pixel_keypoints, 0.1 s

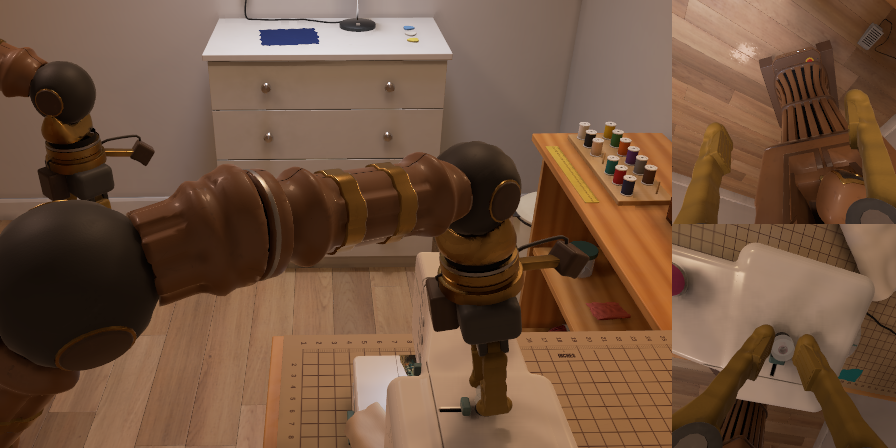R 141 149 651, 17 85 50, 3 51 -86, 19. L -318 27 931, 0 86 51, 72 35 -59, 100. Camera 777, 0 -86 -51

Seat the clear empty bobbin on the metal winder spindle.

R642593504647731498654766510 L242406500283555500236505500
